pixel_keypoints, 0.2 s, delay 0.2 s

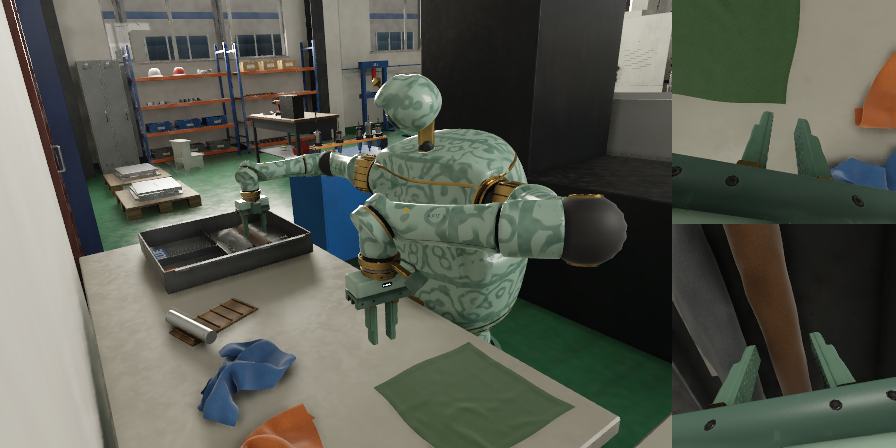R -288 26 1586, 6 94 33, 84 -23 50, 54. L 81 193 779, 6 94 32, -92 18 -35, 24. Base. Camera 570, -7 -94 -32

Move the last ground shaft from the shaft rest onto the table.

R409438464404493465424486466
